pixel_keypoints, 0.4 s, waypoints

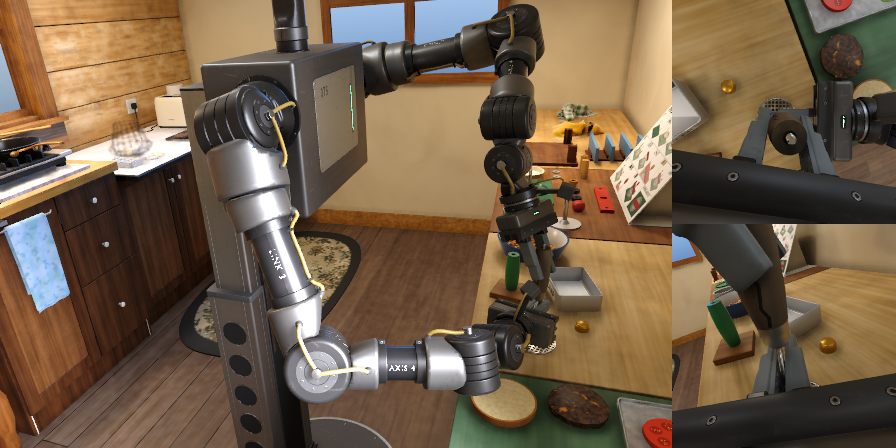R 396 157 983, 66 -21 73, 75 20 -62, 5. L 380 84 936, 31 95 4, -80 29 -53, 29. Base. Camera 632, -7 -92 -39

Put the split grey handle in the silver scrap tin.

R678652500697617498707621502 L685467496698565499709554493 B500500500
